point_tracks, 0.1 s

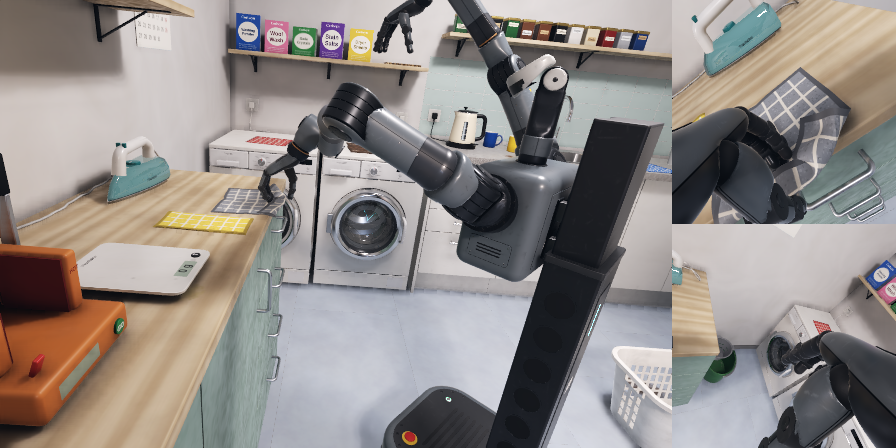R 173 -526 1169, -9 93 36, -71 -31 64, 96, tips 17 -13 122, 29 106 124, 6 107 125, -18 107 121. L -167 -87 1171, 1 91 41, 100 -2 2, 42, tips 17 -17 124, 26 -75 124, 6 -76 125, -15 -76 121. Camera 1282, 9 -93 -36
0: (398.6, 1.8, 1.125)
1: (408.7, 47.8, 1.132)
2: (377.7, 46.7, 1.206)
3: (0.017, -0.013, 0.122)
4: (0.029, 0.106, 0.124)
5: (0.006, 0.107, 0.125)
6: (-0.018, 0.107, 0.121)
10: (276.3, 154.6, 1.122)
11: (289.5, 193.8, 1.172)
12: (268.8, 194.1, 1.171)
13: (0.017, -0.017, 0.124)
14: (0.026, -0.075, 0.124)
15: (0.006, -0.076, 0.125)
16: (-0.015, -0.076, 0.121)

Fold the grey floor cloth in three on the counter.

0: (398.6, 1.7, 1.125)
1: (408.7, 47.8, 1.132)
2: (377.7, 46.7, 1.205)
10: (276.5, 145.2, 1.112)
11: (292.2, 185.3, 1.162)
12: (265.9, 185.4, 1.161)
13: (0.017, -0.006, 0.123)
14: (0.027, -0.086, 0.124)
15: (0.006, -0.087, 0.125)
16: (-0.016, -0.087, 0.121)
